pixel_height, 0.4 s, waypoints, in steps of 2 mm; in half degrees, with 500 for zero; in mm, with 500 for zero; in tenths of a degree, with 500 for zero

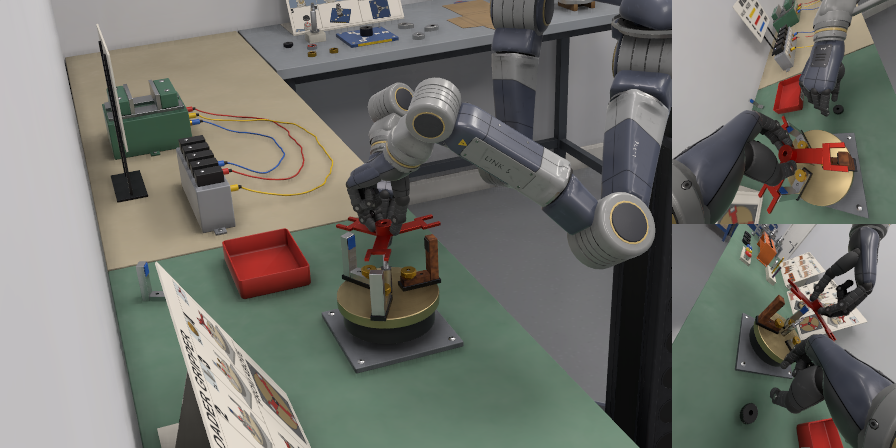R 34 719 1411, -13 97 -19, -11 -20 -97, 20, tips 15 22 124, 16 71 126, 6 43 75, -10 40 66, -22 39 59. L 25 624 1265, 0 100 0, 74 0 -67, 21, tips 15 -28 124, 24 -63 125, 6 -64 126, -10 -43 56, -22 -42 51. Base. Camera 1673, -3 44 90, 100 8 0

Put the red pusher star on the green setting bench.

R391223495499467512501t500500500i500500500m500500500r500499500l500500500 L410229532500500500485t501489497i499505498m500506497r500500500l501501501 B500500500
